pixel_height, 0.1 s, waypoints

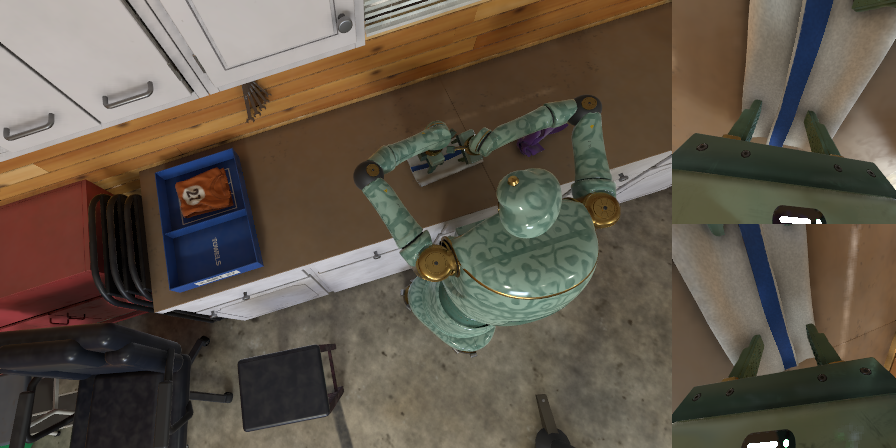R 332 1214 684, -17 90 39, -34 -43 84, 60. L 212 1227 646, -3 100 5, 37 6 -93, 60. Base. Camera 1246, -10 94 32, 99 11 0

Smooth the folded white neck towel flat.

R457149033499500500500 L425161019501500501504 B500499500
